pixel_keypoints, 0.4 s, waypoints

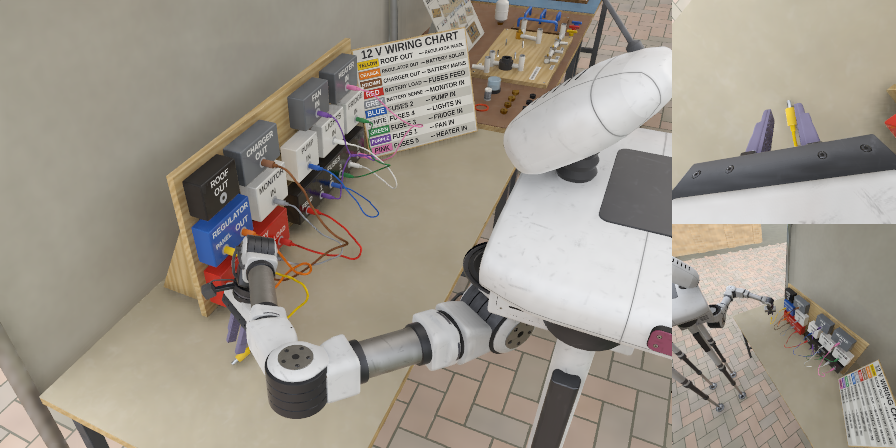R -213 252 1299, -26 88 41, -57 -48 67, 30. Base. Camera 1051, -4 -79 -61

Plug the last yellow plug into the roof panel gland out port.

R408608499408687503397664506 B500500500
